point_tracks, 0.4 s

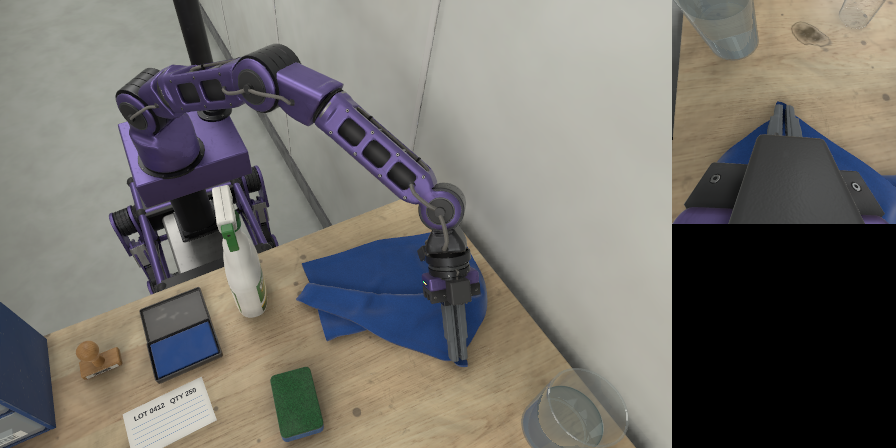R 199 209 754, 15 97 19, -98 17 -12, 4. Camera 751, 0 -60 -80
0: (449.5, 281.6, 0.731)
1: (463.5, 349.4, 0.756)
2: (449.8, 352.4, 0.753)

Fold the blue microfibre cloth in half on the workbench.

0: (451.2, 277.6, 0.720)
1: (465.9, 346.4, 0.745)
2: (451.1, 349.6, 0.742)
